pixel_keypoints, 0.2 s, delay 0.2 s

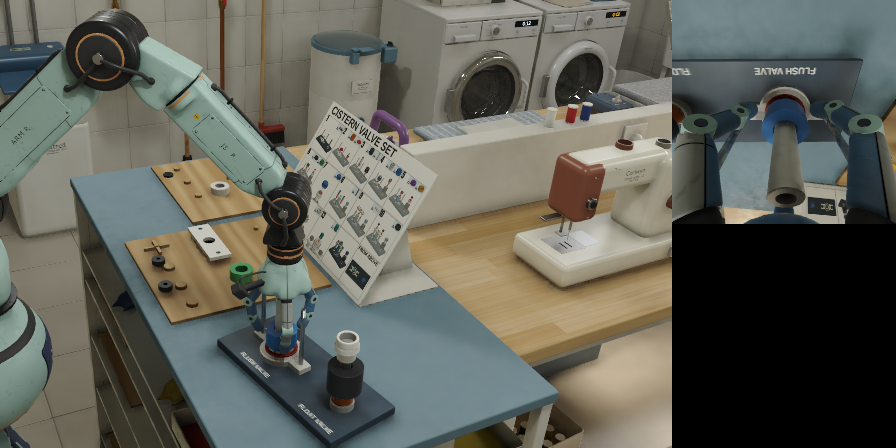R -93 183 1383, -7 87 48, -17 -48 86, 68, tips 0 -42 147, 36 21 146, -36 21 146. Base. Camera 902, 6 -87 -48

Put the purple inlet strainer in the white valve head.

R449534483449646485444603482t500501500i501501500m499500500 B500500500
